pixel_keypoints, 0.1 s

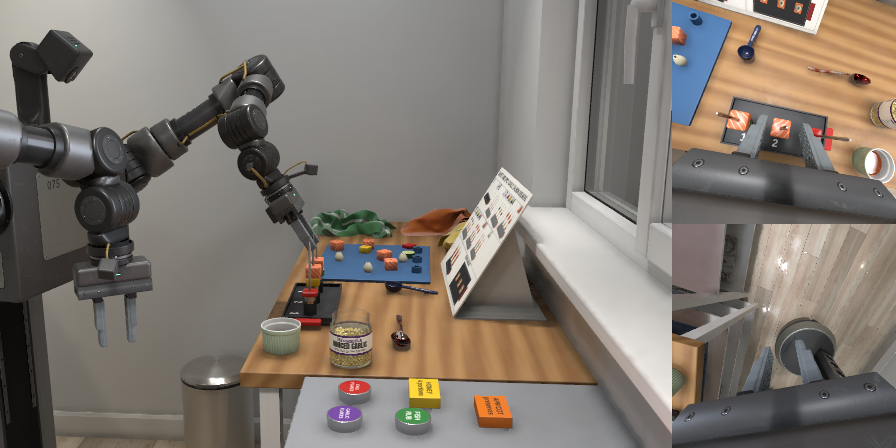R -346 177 1125, 0 98 21, -89 10 -45, 32. L -53 39 1537, 53 83 14, -7 21 -97, 45. Base. Camera 511, 0 -98 -21

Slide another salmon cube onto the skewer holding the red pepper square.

R277556500 L449424502477498502480488502 B500500500
